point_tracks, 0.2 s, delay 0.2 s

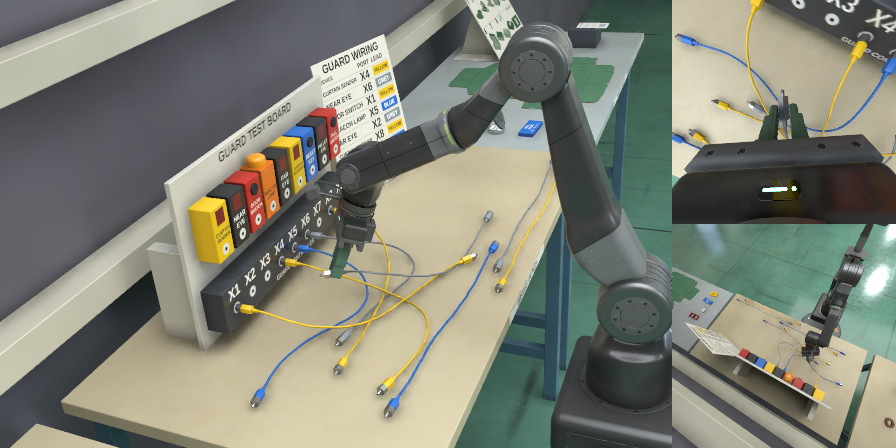R 1 86 1552, -27 87 42, -9 -45 89, 15. Base. Camera 914, -10 -88 -46
0: (353.0, 213.1, 1.502)
1: (336.3, 272.2, 1.536)
2: (334.6, 263.0, 1.567)
base: (0.000, 0.000, 0.000)

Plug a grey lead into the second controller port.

0: (317.5, 224.8, 1.488)
1: (300.1, 278.4, 1.540)
2: (302.7, 272.9, 1.558)
